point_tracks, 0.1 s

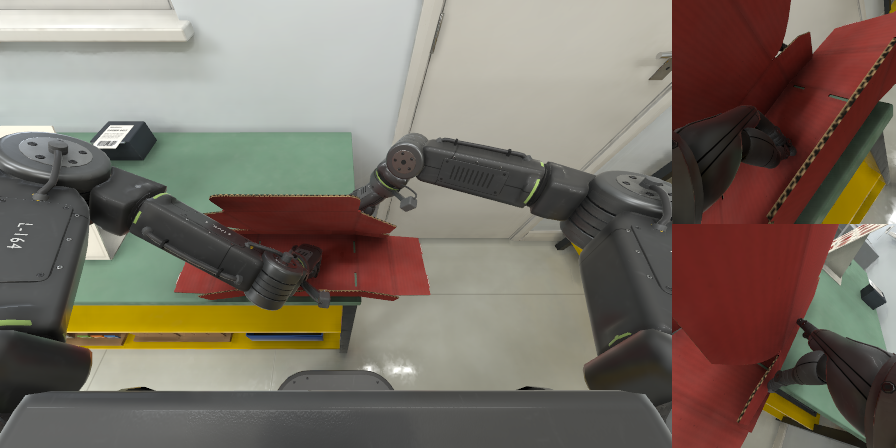R 65 5 591, 17 64 75, -98 6 17, 81, tips 15 24 105, 31 126 73, 4 129 86, -15 122 82, -32 104 71. L -52 112 573, 0 57 82, -31 78 -55, 0, tips 12 -42 102, 18 -37 104, 5 -41 104, -10 -42 102, -23 -44 92. Base. Head 0 54. Camera 1305, 0 -58 -81
0: (357.4, 187.1, 0.502)
1: (384.2, 224.0, 0.583)
2: (341.4, 226.5, 0.600)
3: (0.015, 0.024, 0.105)
4: (0.031, 0.126, 0.073)
5: (0.004, 0.129, 0.086)
6: (-0.015, 0.122, 0.082)
7: (-0.032, 0.104, 0.071)
10: (307.7, 245.7, 0.475)
11: (310.8, 275.9, 0.568)
12: (314.0, 268.1, 0.579)
13: (0.012, -0.042, 0.102)
14: (0.018, -0.037, 0.104)
15: (0.005, -0.041, 0.104)
16: (-0.010, -0.042, 0.102)
17: (-0.023, -0.044, 0.092)
base: (0.000, 0.000, 0.000)
head: (-0.001, 0.949)

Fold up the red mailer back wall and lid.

0: (364.4, 178.5, 0.528)
1: (383.3, 220.6, 0.607)
2: (341.8, 220.4, 0.613)
4: (0.019, 0.118, 0.083)
5: (0.004, 0.128, 0.087)
10: (307.6, 247.7, 0.482)
11: (310.6, 277.4, 0.574)
12: (313.7, 269.8, 0.585)
13: (0.018, -0.070, 0.082)
14: (0.016, -0.021, 0.094)
15: (0.005, -0.032, 0.099)
head: (-0.003, 0.948)
